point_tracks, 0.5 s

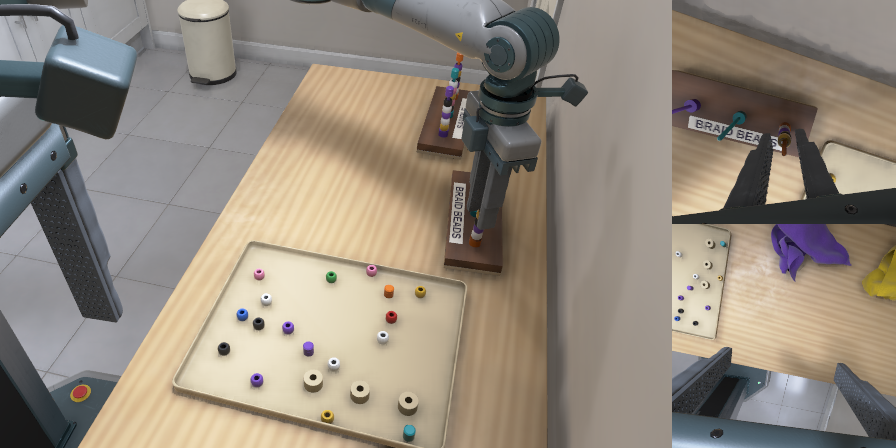R -162 95 319, 0 74 68, -18 66 -72, 128. L 212 -18 860, 0 74 68, 21 66 -72, 29. Base. Camera 655, 0 -74 -68
0: (-64.4, 240.1, 0.238)
1: (100.9, 296.1, 0.373)
2: (-54.3, 543.7, 0.266)
10: (495.7, 142.4, 0.779)
11: (487.1, 221.7, 0.842)
12: (474.1, 199.8, 0.878)
base: (0.000, 0.000, 0.000)

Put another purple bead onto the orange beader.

0: (-63.9, 240.4, 0.238)
1: (101.0, 296.2, 0.373)
2: (-54.2, 544.0, 0.265)
10: (501.6, 115.8, 0.747)
11: (492.2, 200.3, 0.811)
12: (478.5, 178.5, 0.846)
